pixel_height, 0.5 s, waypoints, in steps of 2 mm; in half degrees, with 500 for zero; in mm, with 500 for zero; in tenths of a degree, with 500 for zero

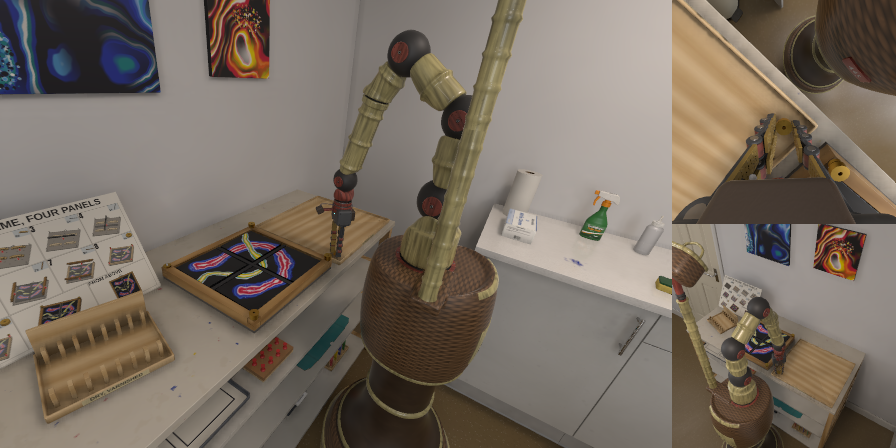R 69 621 1030, 0 100 -1, 24 -1 -97, 24. Base. Camera 1515, 5 45 89, 99 -10 0

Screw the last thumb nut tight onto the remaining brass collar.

R332236476500471500491 B500500500
